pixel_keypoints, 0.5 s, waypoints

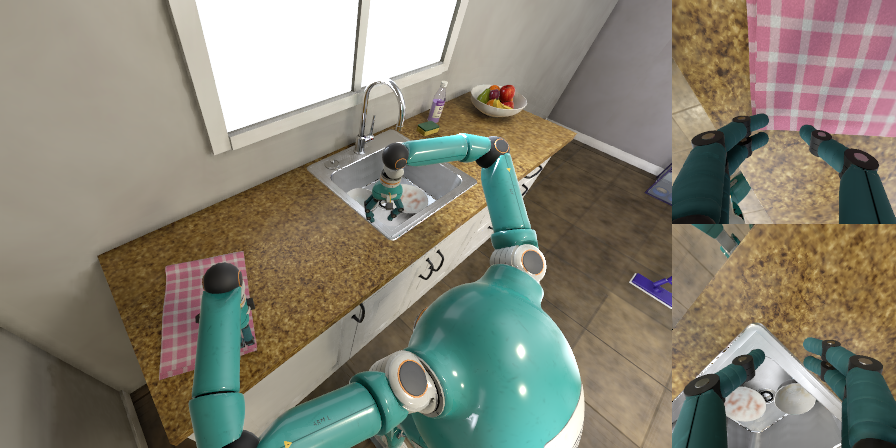R 147 -24 994, -5 67 74, -100 -4 -4, 42, tips 0 -30 145, 12 29 146, -12 29 146. L -232 268 776, -4 67 74, -32 -72 62, 34, tips 0 26 146, 12 -25 147, -12 -25 147. Camera 1722, 5 -67 -74

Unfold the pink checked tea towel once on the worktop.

R551446500552488500536487500t500500500i500500500m500500500 L399634523407648523410681518t500500500i500500500m500500500
